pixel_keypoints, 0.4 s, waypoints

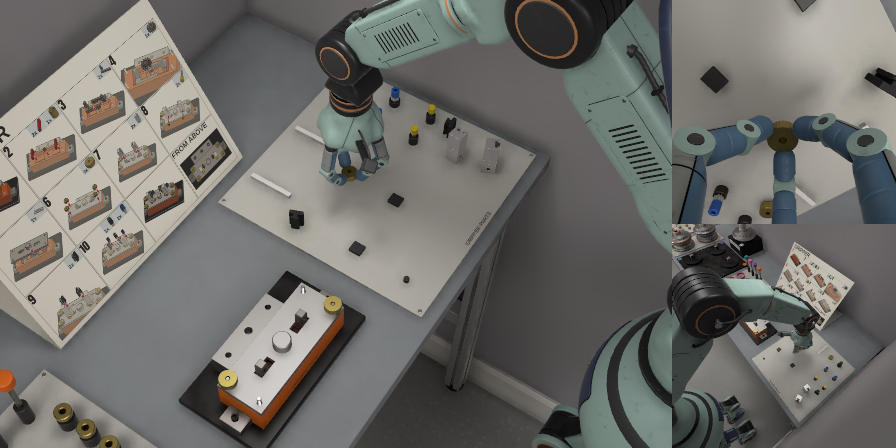R 20 -81 1397, -1 58 81, -97 -20 14, 20, tips 0 -18 146, 15 8 146, -16 10 146. Base. Camera 1153, 0 -58 -81

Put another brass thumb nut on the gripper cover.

R499356439506434448491444439t500508497i490494495m509494496
